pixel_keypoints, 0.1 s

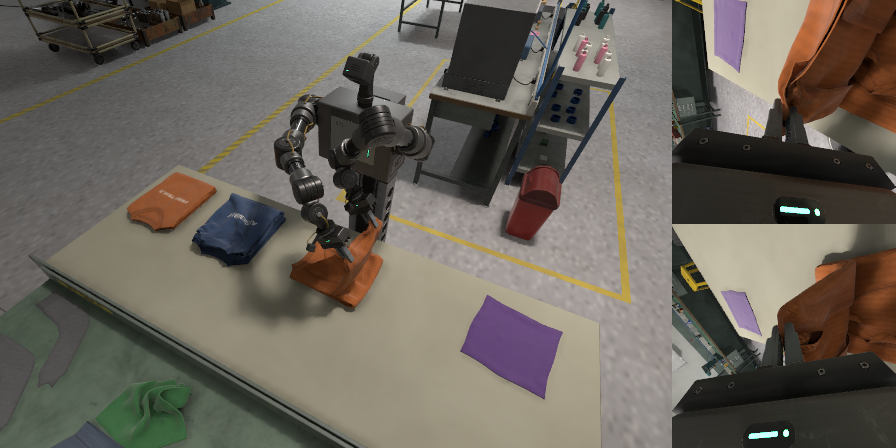R 46 120 1223, 56 75 36, -66 15 74, 5. L 142 4 1333, 53 79 30, -68 18 71, 6. Base. Camera 2016, 2 -70 -72

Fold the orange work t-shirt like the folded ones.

R499515493521552492518553486 L526463494543502487545501493 B500500500
